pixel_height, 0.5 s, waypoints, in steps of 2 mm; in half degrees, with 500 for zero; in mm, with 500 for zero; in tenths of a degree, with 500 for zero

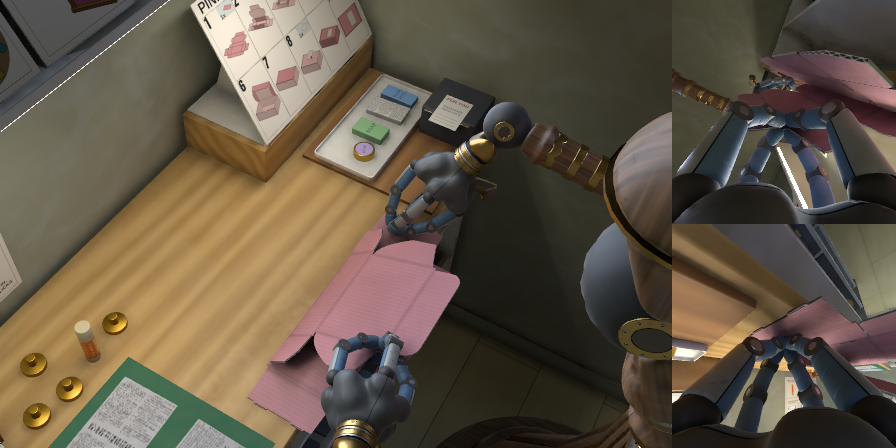R 160 1159 977, -60 79 -14, -38 -43 -82, 0, tips 0 -7 179, 9 2 180, -2 10 181, -11 0 179. L 112 1096 667, 24 24 94, -40 91 -12, 6, tips 0 14 171, 11 2 169, 0 -12 169, -12 -2 169. Base. Camera 1983, 3 77 64, 100 -4 0

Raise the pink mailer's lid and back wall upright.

R397224411500500500500t500525483i463498472m501463472r534499475 L387365419514500526494t500496497i488494492m500510494r512505492 B500500500
